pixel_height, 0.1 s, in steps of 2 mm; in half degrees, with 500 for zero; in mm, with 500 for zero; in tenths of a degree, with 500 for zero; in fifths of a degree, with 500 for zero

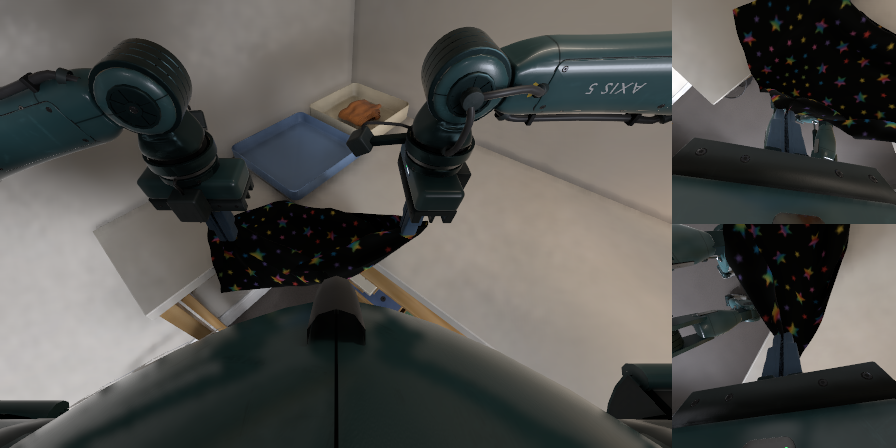R 111 303 238, 0 100 0, 0 0 100, 2. L -165 308 230, 0 100 0, 100 0 -1, 2. Base. Head 0 52. Camera 1251, 0 78 62, 100 0 0

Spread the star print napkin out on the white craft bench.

R408224474500500500501 L226231471500500500502 B484504432 E501499
